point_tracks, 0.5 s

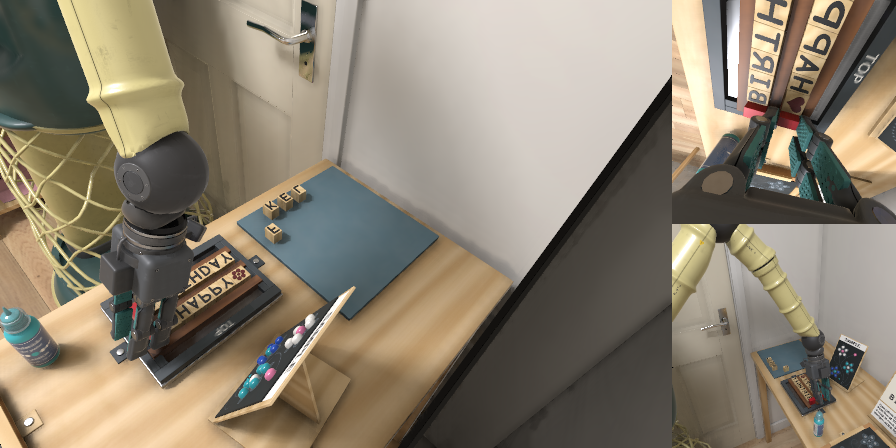R -247 135 518, -32 82 48, 73 54 -43, 26. Camera 536, 10 -69 -71
0: (150.6, 255.8, 0.461)
1: (130.9, 318.0, 0.528)
2: (150.1, 341.5, 0.508)

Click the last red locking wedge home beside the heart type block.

0: (144.8, 239.9, 0.441)
1: (125.7, 306.4, 0.509)
2: (145.4, 330.3, 0.489)
